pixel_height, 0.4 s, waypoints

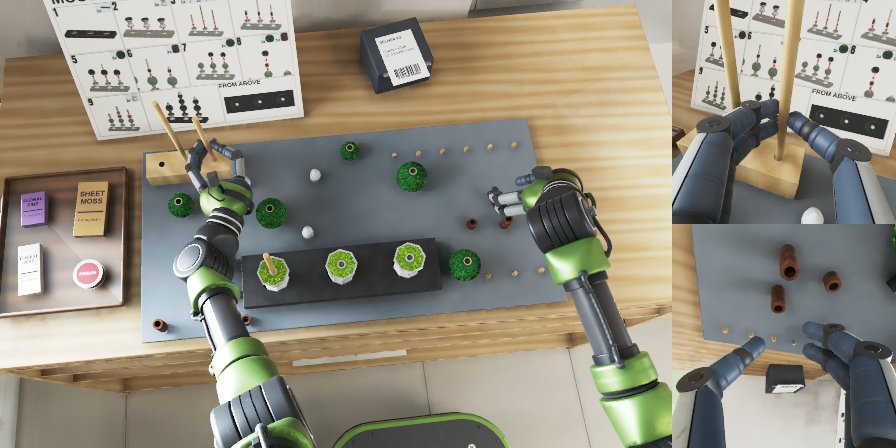R 305 977 405, -28 87 41, -83 0 -56, 34, tips 0 -26 145, 12 25 147, -12 25 147. L -235 969 482, -36 14 92, 93 0 36, 5, tips 0 11 145, 12 -11 147, -12 -12 147. Camera 1082, -1 94 33, 100 1 0

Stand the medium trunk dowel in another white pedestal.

R510188105500500500501t500500500i500500500m500500500 L208137173499502499495t500492497i500505498m500507497
